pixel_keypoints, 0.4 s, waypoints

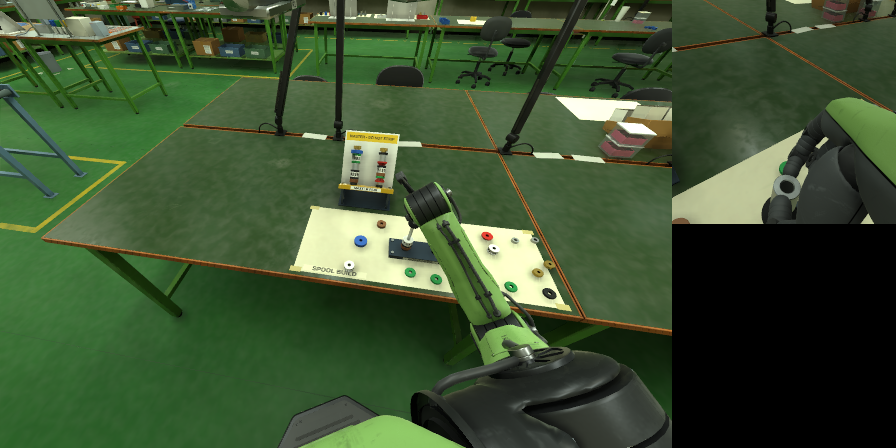R 228 -24 688, -19 32 93, 90 -32 29, 8, tips 18 30 107, 19 62 108, 7 44 63, -10 42 56. Base. Head -18 48. Camera 663, 0 -67 -74

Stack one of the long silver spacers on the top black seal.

R600475545573499538579496535t500509496i501490495m500499501r500500500 E501499
